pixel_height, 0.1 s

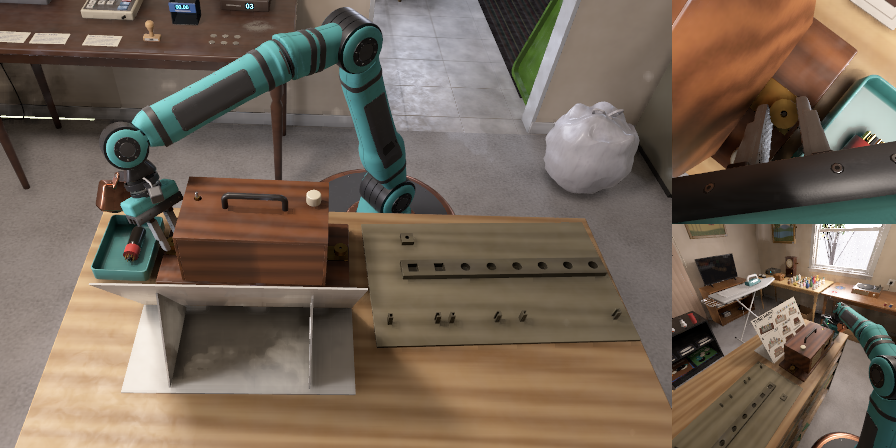R -301 910 806, 34 89 -30, -65 -1 -76, 26. Camera 954, 4 72 69, 100 -5 0

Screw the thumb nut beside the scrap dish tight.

R171239046501491499511
